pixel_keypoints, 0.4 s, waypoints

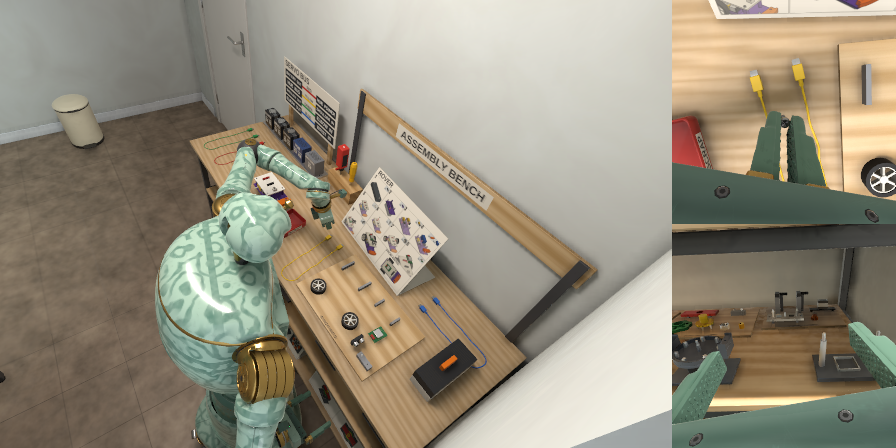R -63 612 1198, 81 -32 49, 58 51 -64, 110. L -30 3 1391, 15 55 82, 27 78 -57, 8. Base. Camera 2033, 9 -67 -74

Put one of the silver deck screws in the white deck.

R448807500 L472433564476463565475458559 B500500500
